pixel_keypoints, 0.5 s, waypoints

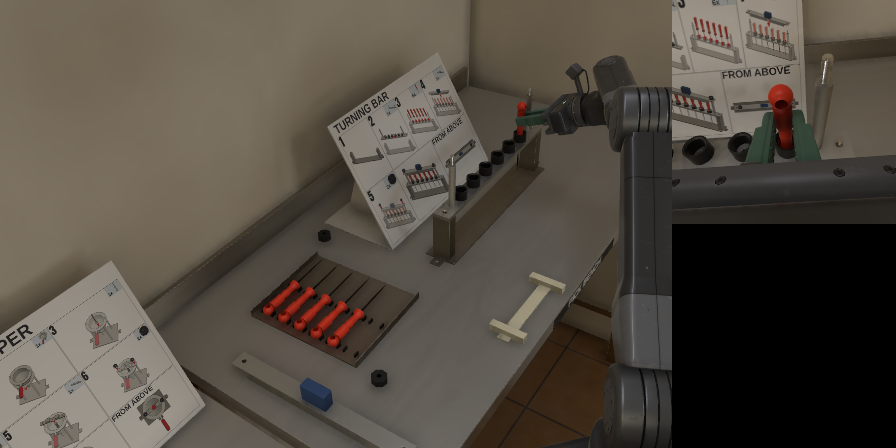R 426 -237 1589, -69 2 73, 61 -51 60, 16. Base. Camera 962, -9 -80 -59

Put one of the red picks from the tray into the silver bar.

R735332501680350498690336504 B500500500
